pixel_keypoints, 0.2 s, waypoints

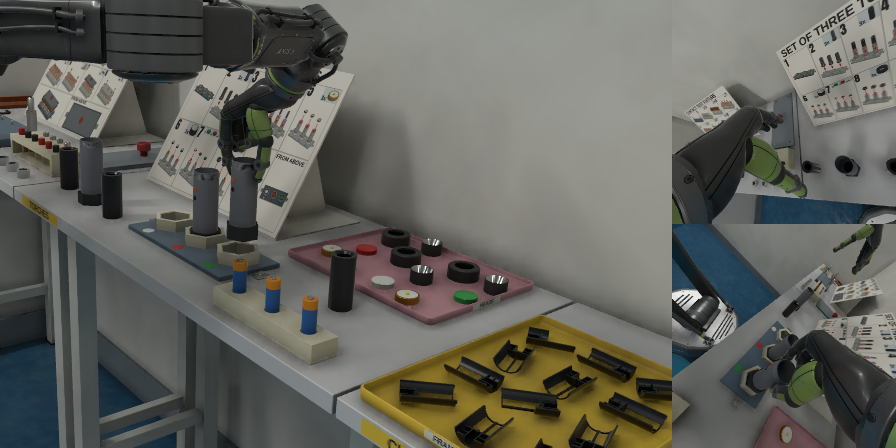R -130 -78 1111, -7 95 31, -78 -24 58, 20, tips 16 22 124, 16 69 125, 7 45 62, -10 42 56, -22 41 51. L -447 -303 1374, -7 95 30, -46 24 -85, 96, tips 15 12 123, 21 -106 124, 4 -106 125, -13 -107 122, -28 -104 102. Base. Camera 422, 7 -95 -31

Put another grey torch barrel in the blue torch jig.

R408301506411430510399424502t500517496i501484495m500500500r500500500l500500500 L246141499222245500271240500
